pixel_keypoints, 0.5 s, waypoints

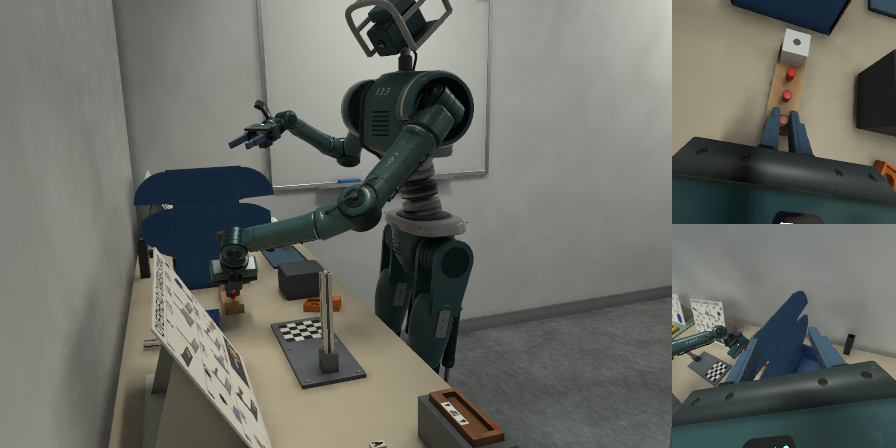R -290 -242 1672, -60 47 -64, -77 -11 63, 66. L -268 174 1421, -17 62 76, 95 -9 28, 12. Base. Camera 526, -3 -98 -22

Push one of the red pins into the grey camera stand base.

R431359500 L397538493400578493391579495 B500500500
